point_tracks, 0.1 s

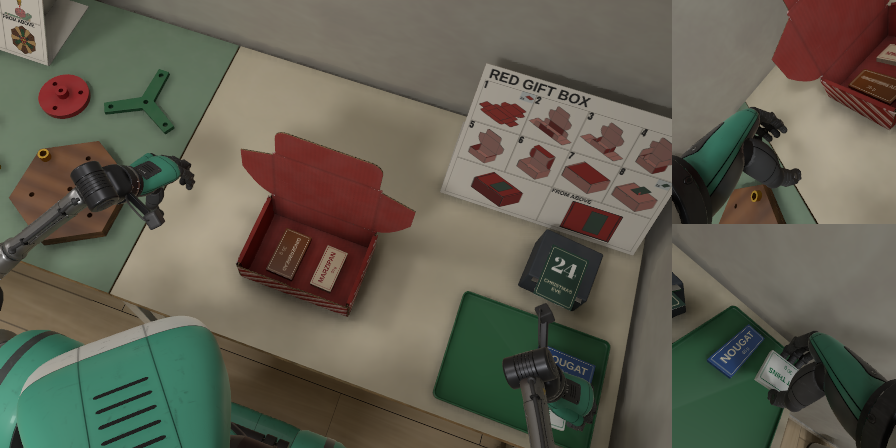R 392 308 1129, -3 40 92, 97 25 -8, 50, tips 16 13 124, 21 79 125, 4 78 125, -13 78 122, -28 75 110. L -311 -50 1206, -2 40 92, -59 74 -33, 62, tips 15 -9 125, 21 -85 126, 4 -86 125, -13 -86 122, -27 -88 109. Base. Camera 1226, 2 -40 -92
0: (579.8, 384.3, 1.019)
1: (534.8, 390.3, 1.132)
2: (573.8, 400.8, 1.126)
3: (0.016, 0.013, 0.124)
4: (0.021, 0.079, 0.125)
5: (0.004, 0.078, 0.125)
6: (-0.013, 0.078, 0.122)
7: (-0.028, 0.075, 0.110)
10: (157.3, 166.7, 1.096)
11: (157.3, 212.4, 1.192)
12: (186.3, 181.5, 1.220)
13: (0.015, -0.009, 0.125)
14: (0.021, -0.085, 0.126)
15: (0.004, -0.086, 0.125)
16: (-0.013, -0.086, 0.122)
17: (-0.027, -0.088, 0.109)
base: (0.000, 0.000, 0.000)

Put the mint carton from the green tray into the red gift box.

0: (567.7, 371.7, 1.001)
1: (527.0, 381.6, 1.112)
2: (558.7, 387.3, 1.110)
3: (0.016, 0.028, 0.122)
4: (0.021, 0.072, 0.124)
5: (0.004, 0.072, 0.124)
6: (-0.012, 0.076, 0.122)
10: (157.4, 166.7, 1.096)
11: (157.4, 212.5, 1.193)
12: (186.4, 181.5, 1.220)
17: (-0.028, -0.087, 0.109)
